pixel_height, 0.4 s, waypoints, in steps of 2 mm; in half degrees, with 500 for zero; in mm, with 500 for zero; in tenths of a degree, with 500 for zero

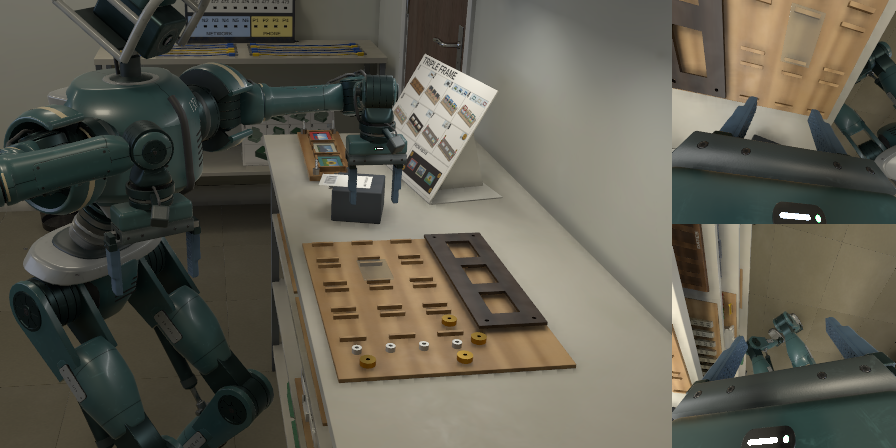R -258 572 1127, 0 100 0, -84 0 -55, 110. L 89 581 1510, 0 100 0, -99 0 -15, 72. Base. Camera 1513, 1 39 92, 100 -3 0

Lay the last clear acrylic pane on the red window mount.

R155276470 L376231446499499500500 B500500500
